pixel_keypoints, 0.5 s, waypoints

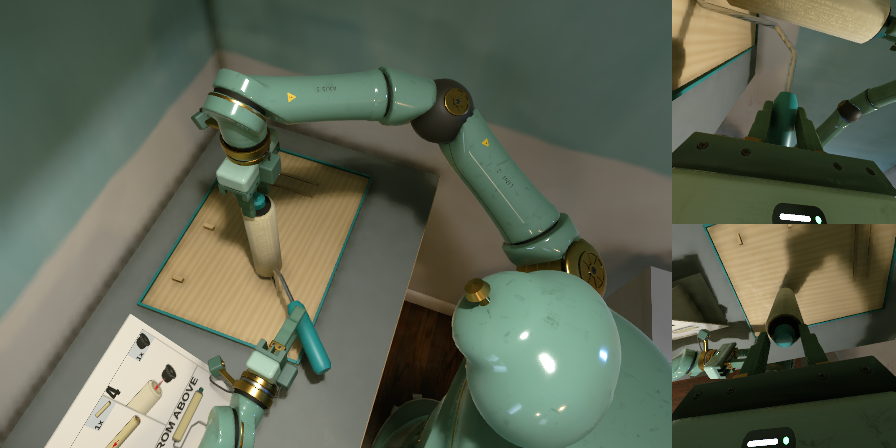R -133 -42 757, -5 54 84, 36 -78 52, 42. L -66 164 794, 46 -74 49, 5 -53 -84, 31. Base. Camera 911, 5 -53 -84

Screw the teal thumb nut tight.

R411388500413477506426446495 L425731499461631506462645495
